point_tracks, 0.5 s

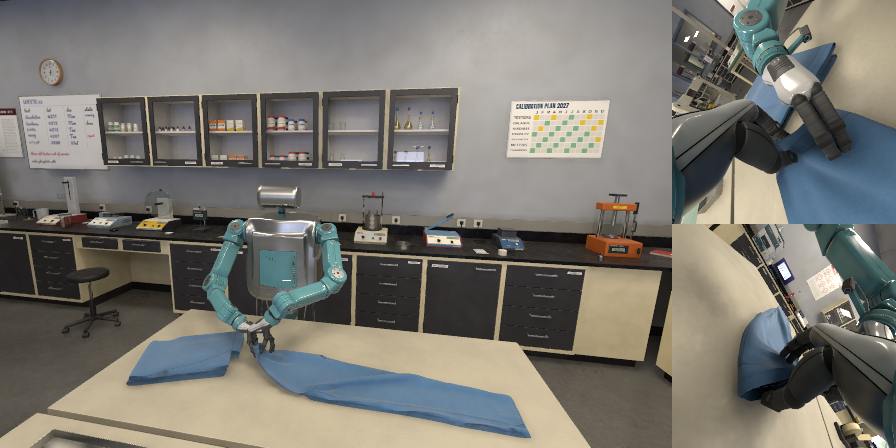R -292 513 1264, 33 93 -18, 90 -36 -23, 61, tips 15 9 124, 21 84 125, 4 84 125. L -299 481 1203, -4 100 5, 98 5 -18, 2, tips 13 -33 124, 22 -49 125, 9 -52 126. Base. Camera 778, 1 -98 -18
0: (254.3, 321.0, 1.286)
1: (254.1, 353.0, 1.274)
2: (271.2, 347.6, 1.255)
3: (0.015, 0.009, 0.124)
4: (0.021, 0.084, 0.125)
5: (0.004, 0.084, 0.125)
10: (257.8, 317.7, 1.196)
11: (259.7, 348.8, 1.201)
12: (254.3, 348.1, 1.205)
13: (0.013, -0.033, 0.124)
14: (0.022, -0.049, 0.125)
15: (0.009, -0.052, 0.126)
base: (0.000, 0.000, 0.000)

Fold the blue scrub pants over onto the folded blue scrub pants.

0: (253.3, 323.7, 1.284)
1: (253.2, 355.8, 1.271)
2: (270.2, 350.5, 1.253)
4: (0.021, 0.085, 0.125)
5: (0.005, 0.084, 0.125)
10: (257.7, 317.6, 1.197)
11: (259.4, 348.7, 1.201)
12: (254.5, 348.0, 1.205)
13: (0.018, -0.063, 0.112)
14: (0.018, -0.029, 0.116)
15: (0.005, -0.040, 0.120)
